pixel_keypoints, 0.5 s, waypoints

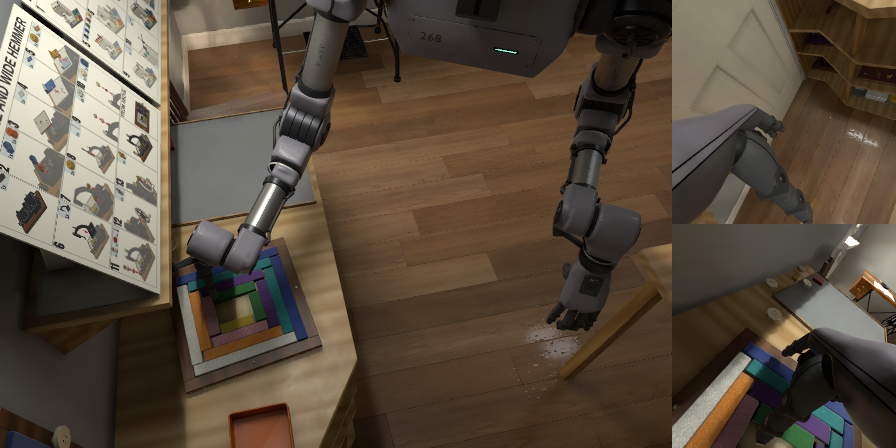R -291 118 1168, 1 73 68, -37 -63 68, 68, tips 15 -10 124, 26 104 125, 5 43 81, -11 40 66, -27 38 59. L 467 145 1059, 15 22 96, 28 -94 17, 96, tips 15 12 123, 26 -105 124, 5 -106 125, -16 -106 122, -40 -102 103. Base. Camera 1881, -3 -57 -82

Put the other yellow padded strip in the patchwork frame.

R360511509373586511366550506t500505501i499493501m500500493r500500500l500500500
